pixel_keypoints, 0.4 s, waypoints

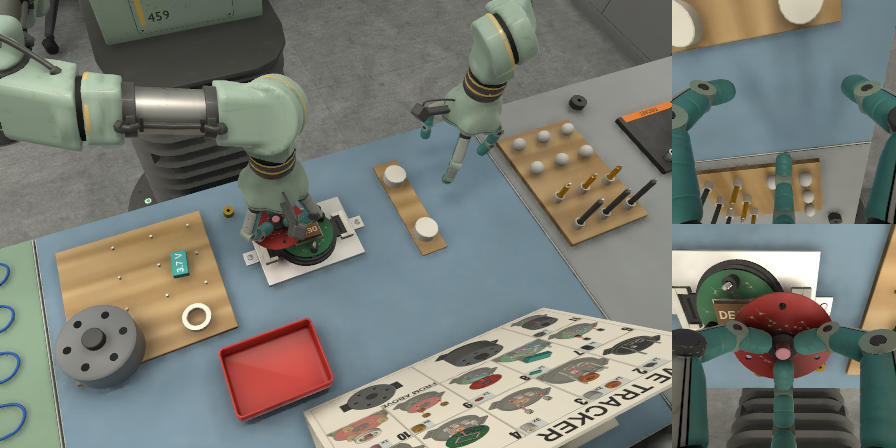R -93 -3 745, -8 51 85, -99 -13 -1, 21, tips 0 -20 132, 16 9 132, -15 8 132. L 204 -124 840, -8 51 86, -69 -65 32, 98, tips 0 61 147, 46 -27 147, -49 -28 147. Base. Camera 721, 8 -51 -86

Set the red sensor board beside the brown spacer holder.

R348448464371518469354514469t500503499i495497496m505498498 L638320500595369495635418506t500487500i490506500m512508500 B500500500
